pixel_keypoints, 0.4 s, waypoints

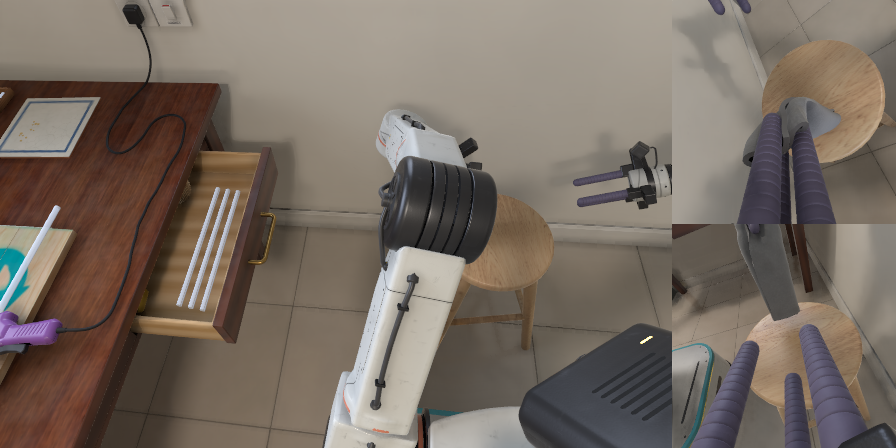R 546 -63 991, -87 18 46, -14 -98 12, 44. L 306 -86 988, 75 34 58, -28 94 -18, 12. Camera 1460, -8 -56 -83

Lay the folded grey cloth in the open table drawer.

R832388406765434412758389412 L609354404643403412645386411
